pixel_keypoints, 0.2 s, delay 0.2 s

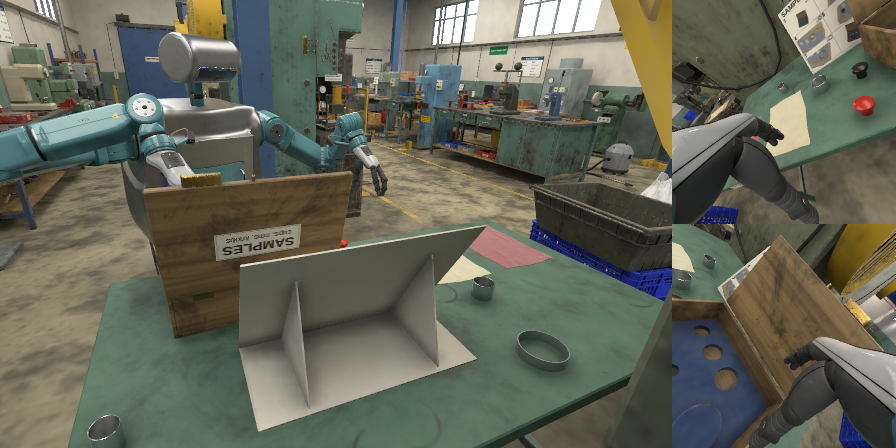R -304 -12 747, -1 92 38, 69 29 -66, 96, tips 15 -12 123, 21 106 124, 4 106 125. L 102 -119 1203, -2 92 38, -69 -29 66, 96, tips 15 12 123, 21 -106 124, 4 -106 125. Base. Camera 502, 2 -92 -38

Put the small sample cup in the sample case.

R298428435301505443321533436i500500500 L531391500517439500543451500 B500500500
